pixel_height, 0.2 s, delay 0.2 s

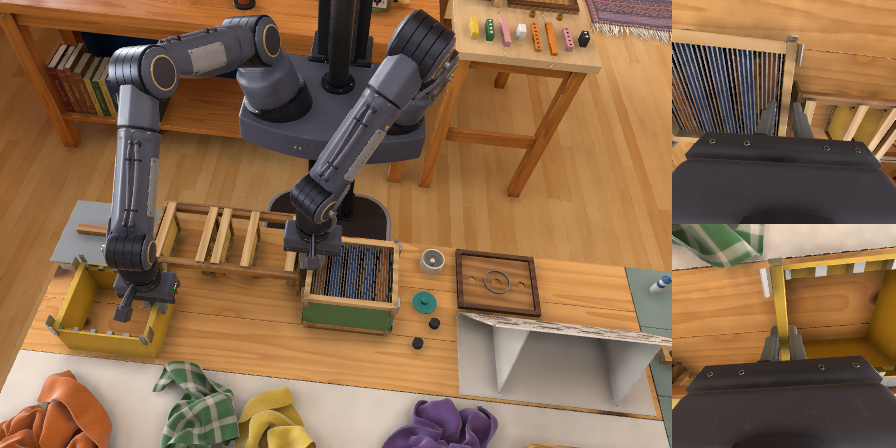R -314 1038 495, 0 100 0, -100 0 9, 12. L 5 973 575, -1 100 0, -100 -1 9, 22. Camera 1122, 5 82 57, 100 -6 0

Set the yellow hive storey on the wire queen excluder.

R156289160500500500489 L333246191
